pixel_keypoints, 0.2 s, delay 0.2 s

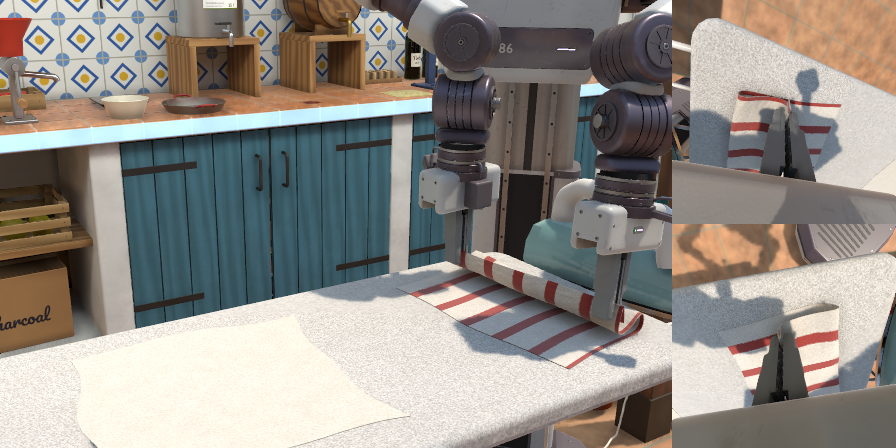R 166 57 1040, 0 95 30, 81 -18 56, 3. L 307 113 858, -8 98 19, -81 5 -59, 3. Camera 1269, 0 -95 -30

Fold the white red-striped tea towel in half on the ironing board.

R600462486590591485605584487 L760522490737679482752675486
